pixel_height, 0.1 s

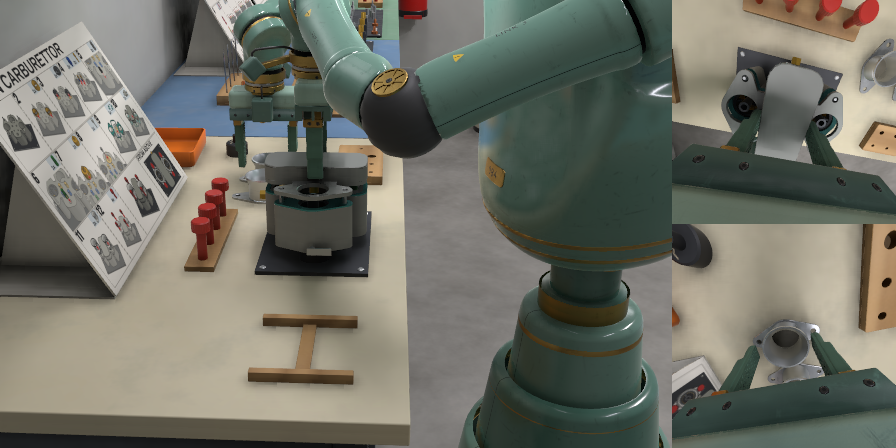R -117 490 1384, 0 100 0, 100 0 -6, 72. L -28 405 1137, 0 100 0, 6 0 100, 60. Base. Camera 529, 0 40 92, 100 1 0

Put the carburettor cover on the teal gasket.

R266158039 L316162121500500500494
